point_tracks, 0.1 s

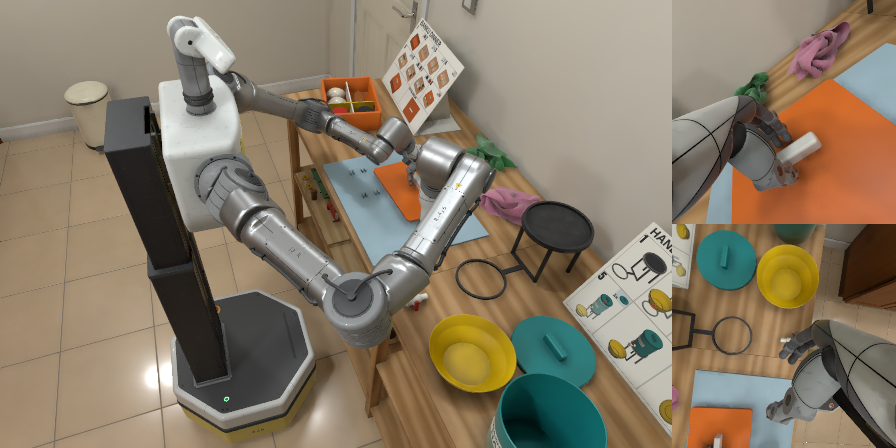R 242 -22 1113, 17 -4 98, -5 100 5, 68, tips 12 8 134, 26 93 136, 7 93 135, -11 43 71. L 273 -142 1554, -1 69 72, -93 25 -26, 37, tips 14 -24 134, 26 -78 135, 7 -78 135, -11 -43 71. Base. Camera 1919, 0 -69 -72
0: (441.3, 215.1, 0.994)
1: (439.7, 194.7, 1.110)
2: (437.4, 232.5, 1.115)
3: (0.012, 0.008, 0.134)
4: (0.026, 0.093, 0.136)
5: (0.007, 0.093, 0.135)
6: (-0.011, 0.043, 0.071)
10: (424.1, 149.9, 1.468)
11: (410.8, 181.4, 1.547)
12: (426.4, 177.4, 1.562)
13: (0.014, -0.024, 0.134)
14: (0.026, -0.078, 0.135)
15: (0.007, -0.078, 0.135)
16: (-0.011, -0.043, 0.071)
base: (0.000, 0.000, 0.000)

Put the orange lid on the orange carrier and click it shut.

0: (441.3, 215.0, 0.994)
1: (439.7, 194.8, 1.110)
2: (437.4, 232.4, 1.115)
3: (0.011, 0.008, 0.134)
5: (0.007, 0.092, 0.135)
10: (423.7, 151.0, 1.472)
11: (410.4, 182.5, 1.551)
12: (426.2, 178.4, 1.566)
13: (0.014, -0.023, 0.134)
